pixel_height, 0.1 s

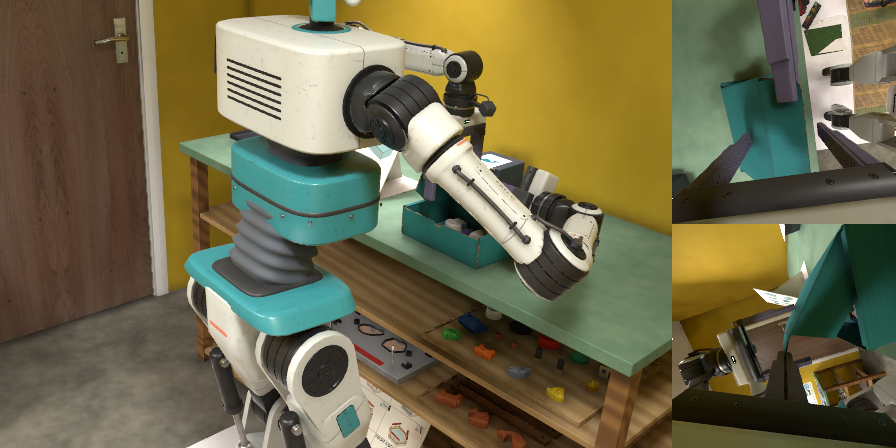R 303 534 1469, -64 0 77, -34 89 -28, 2. L 269 574 1537, 0 100 1, -77 1 -64, 120. Base. Camera 722, 2 40 92, 100 -4 0

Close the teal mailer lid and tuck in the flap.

R473185177524500470498 L450187147499500500499 B500500500
